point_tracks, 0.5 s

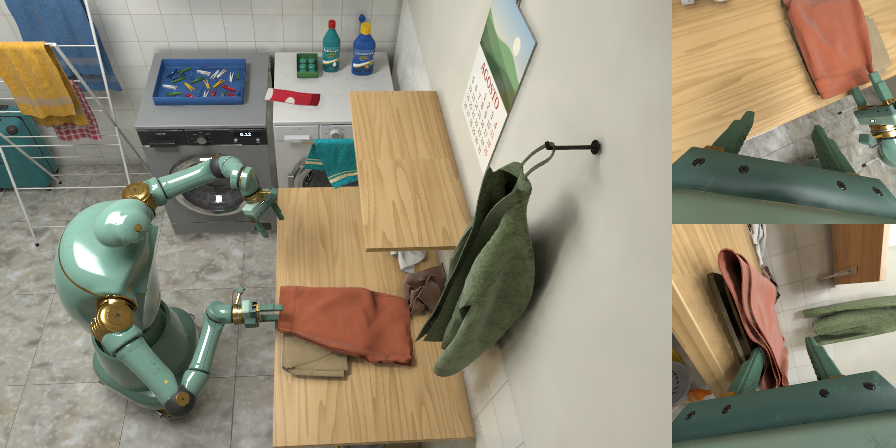R -187 296 1689, 100 -2 6, 3 -60 -80, 58. L -218 5 1744, 40 74 54, -52 67 -53, 80. Base. Camera 2450, 3 -60 -80
0: (242.6, 313.0, 1.682)
1: (279.5, 317.0, 1.720)
2: (278.2, 306.2, 1.658)
10: (254.9, 197.8, 1.679)
11: (263.1, 234.4, 1.717)
12: (280.3, 214.9, 1.770)
base: (0.000, 0.000, 0.000)

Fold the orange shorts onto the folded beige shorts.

0: (249.0, 311.2, 1.676)
1: (285.9, 315.3, 1.715)
2: (284.9, 304.4, 1.652)
10: (255.0, 197.8, 1.679)
11: (263.2, 234.4, 1.717)
12: (280.3, 215.0, 1.771)
